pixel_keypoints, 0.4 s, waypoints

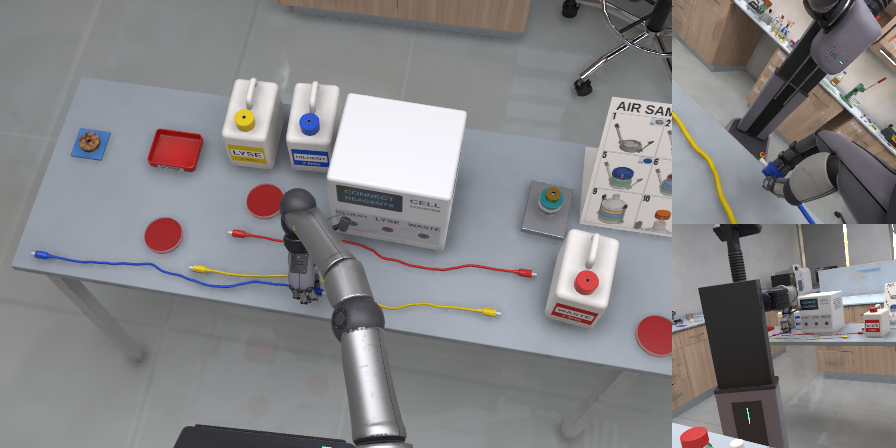R -43 136 1739, 21 48 85, -19 87 -45, 10, tips 14 26 105, 17 49 105, 4 48 105, -10 43 102. Base. Camera 2538, -6 -42 -91

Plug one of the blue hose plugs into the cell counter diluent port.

R463560500479590498479604501t500518494i500489496m500495498r501498499
